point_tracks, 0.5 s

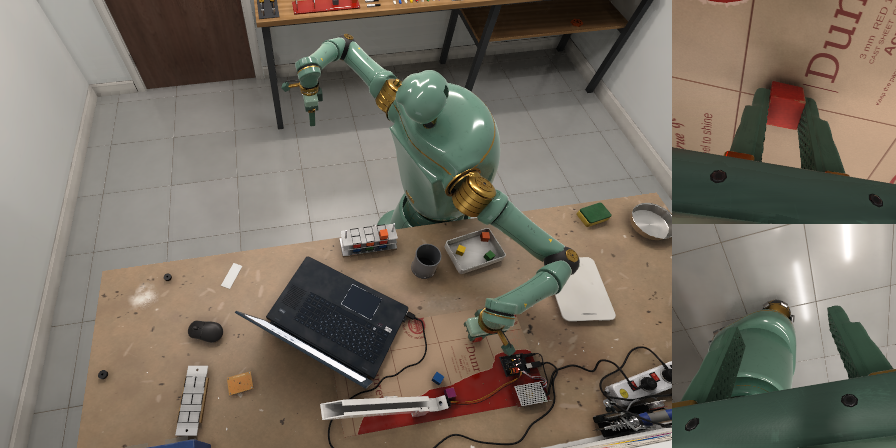R -95 -413 1582, 0 53 85, -16 -84 52, 68. L 429 340 1262, 0 53 85, -98 15 -9, 24. Base. Camera 2036, 0 -53 -85
0: (308.5, 89.5, 1.480)
1: (311.7, 123.0, 1.558)
2: (308.7, 106.8, 1.605)
10: (488.2, 321.8, 1.160)
11: (469.0, 336.0, 1.260)
12: (482.7, 333.4, 1.264)
base: (0.000, 0.000, 0.000)

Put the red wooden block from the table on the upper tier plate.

0: (308.4, 89.5, 1.480)
1: (311.6, 123.0, 1.559)
2: (308.6, 106.8, 1.605)
10: (494.1, 316.2, 1.118)
11: (477.5, 330.7, 1.219)
12: (484.0, 329.5, 1.220)
